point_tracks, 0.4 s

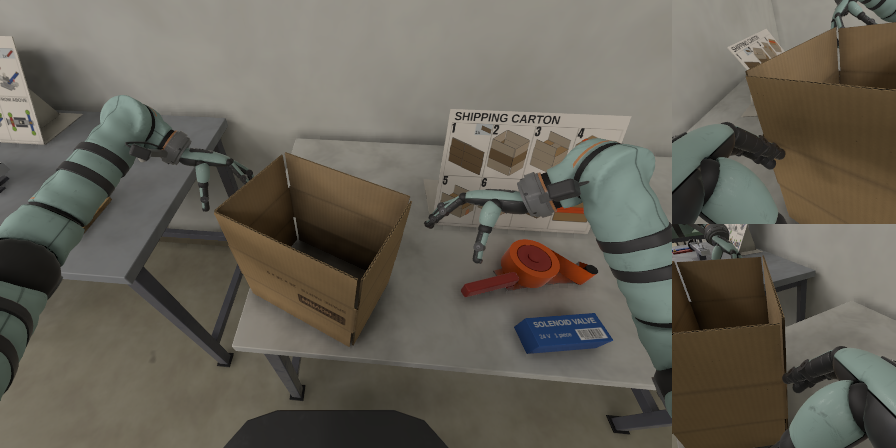R 190 24 466, -51 82 27, -51 -54 67, 81, tips 13 -11 103, 18 88 105, 3 90 105. L -212 -54 574, 29 89 34, -88 39 -28, 81, tips 13 11 103, 18 -88 105, 4 -89 106. Base. Head 0 45. Camera 620, 0 -64 -77
0: (500.8, 174.1, 0.434)
1: (477.6, 256.6, 0.432)
2: (429.1, 221.0, 0.499)
3: (0.013, -0.011, 0.103)
4: (0.018, 0.088, 0.105)
5: (0.003, 0.090, 0.105)
10: (202.9, 136.8, 0.533)
11: (204.6, 205.7, 0.560)
12: (253.6, 187.4, 0.588)
13: (0.013, 0.011, 0.103)
14: (0.018, -0.088, 0.105)
15: (0.004, -0.089, 0.106)
base: (0.000, 0.000, 0.000)
head: (-0.001, 0.781)

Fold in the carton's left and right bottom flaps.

0: (501.6, 185.7, 0.400)
1: (473.4, 267.5, 0.443)
2: (421.6, 226.1, 0.475)
3: (0.013, -0.010, 0.104)
4: (0.018, 0.089, 0.104)
5: (0.003, 0.091, 0.105)
10: (195.6, 132.5, 0.510)
11: (199.8, 201.3, 0.560)
12: (249.4, 184.4, 0.571)
13: (0.013, 0.011, 0.104)
